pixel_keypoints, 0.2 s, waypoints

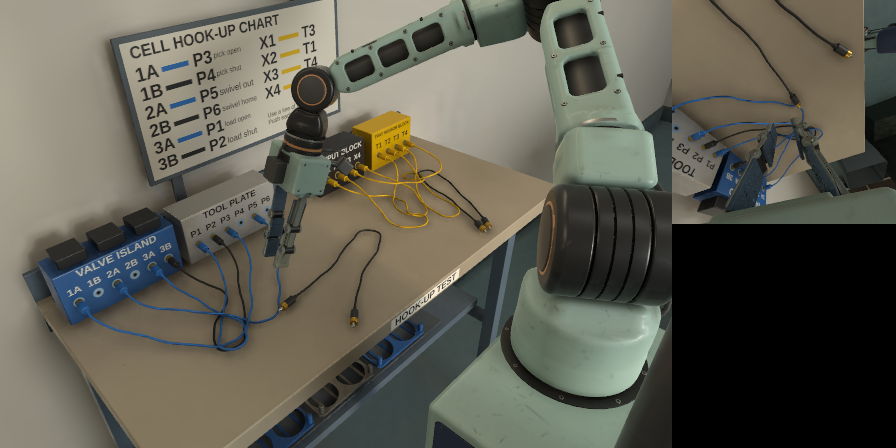R -101 45 880, -26 90 36, 56 44 -70, 28. Base. Camera 620, -4 -83 -55

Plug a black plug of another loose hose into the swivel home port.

R460453495438544487456561492
